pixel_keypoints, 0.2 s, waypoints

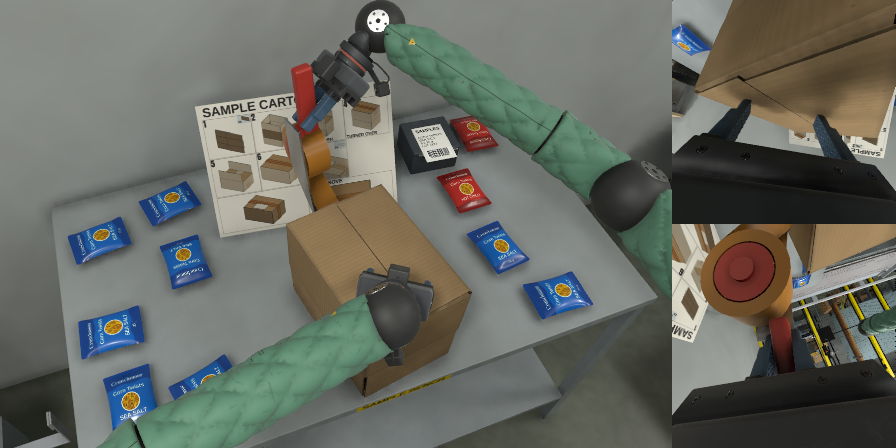R -57 -186 1070, -64 75 17, 51 58 -64, 22. L 105 97 1009, 16 -13 98, -97 -21 13, 88. Base. Camera 1110, 2 -60 -80

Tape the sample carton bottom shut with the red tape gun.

R511266499466341492471349505 L556612505529576504591597505 B500500500
